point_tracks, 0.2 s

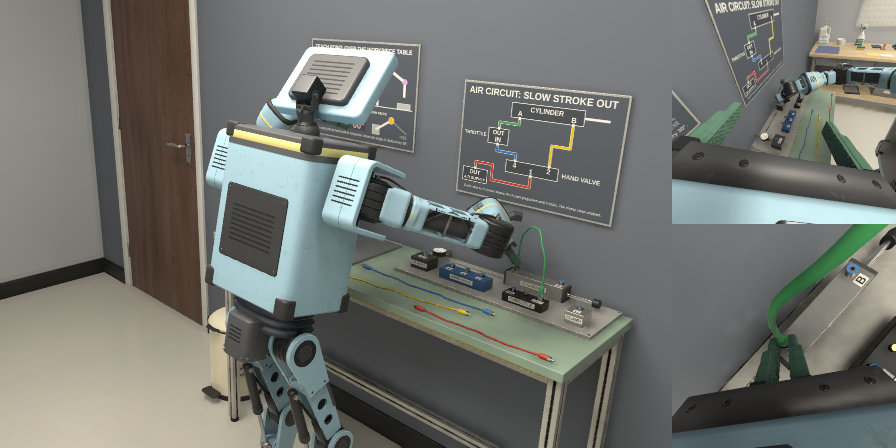R 565 115 2034, 59 73 35, 16 32 -93, 13. L 56 -341 2081, 86 44 -26, -47 50 -73, 110. Base. Camera 812, 2 -95 -31
0: (495.3, 232.1, 1.992)
1: (512.2, 257.7, 2.050)
2: (516.5, 261.6, 2.019)
10: (320.7, 102.7, 2.112)
11: (343.1, 125.1, 2.034)
12: (361.4, 109.9, 2.128)
base: (0.000, 0.000, 0.000)

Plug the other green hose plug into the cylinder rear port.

0: (494.8, 236.4, 1.996)
1: (512.0, 262.9, 2.048)
2: (514.7, 265.4, 2.029)
10: (321.1, 102.7, 2.112)
11: (343.5, 125.2, 2.034)
12: (361.7, 110.0, 2.129)
